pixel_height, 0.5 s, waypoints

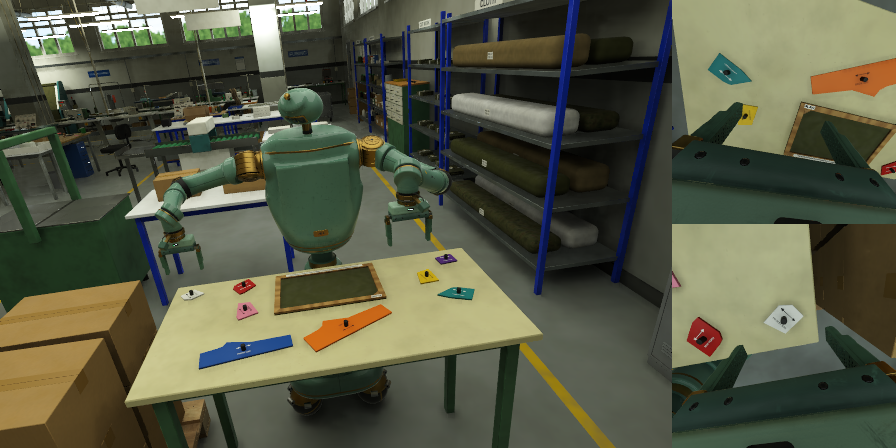R -613 650 1240, 0 100 0, -99 0 -14, 110. L 175 534 1088, 0 100 0, -99 0 -14, 110. Base. Camera 768, -4 39 92, 100 9 0

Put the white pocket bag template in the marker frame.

R184269111 L408238233500500500500 B500500500
